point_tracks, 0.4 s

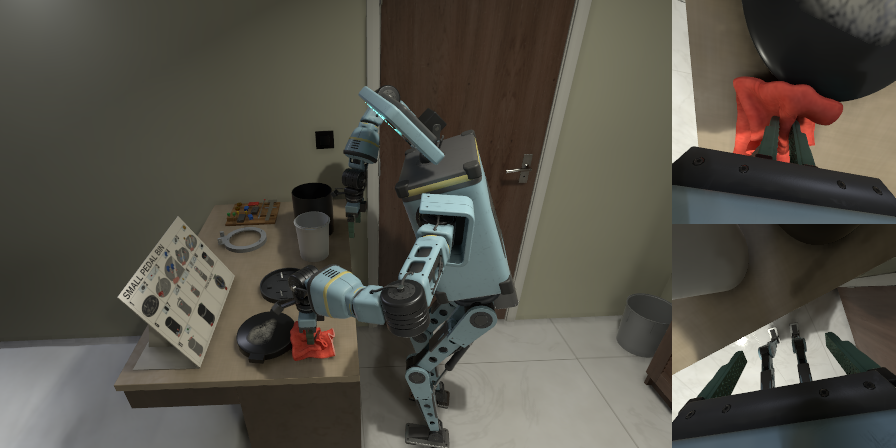R 76 12 1566, 4 87 50, 25 -49 84, 110. L -74 334 1160, 4 87 49, 0 -49 87, 14. Base. Camera 1773, -5 -87 -50
0: (353.4, 199.0, 1.507)
1: (350.5, 234.5, 1.512)
2: (357.3, 218.2, 1.621)
10: (306.9, 305.3, 1.101)
11: (310.1, 332.2, 1.175)
12: (309.5, 340.9, 1.145)
base: (0.000, 0.000, 0.000)

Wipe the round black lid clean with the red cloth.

0: (353.4, 199.0, 1.507)
1: (350.4, 234.5, 1.512)
2: (357.2, 218.3, 1.620)
10: (305.9, 298.6, 1.087)
11: (309.6, 326.7, 1.160)
12: (309.0, 334.2, 1.134)
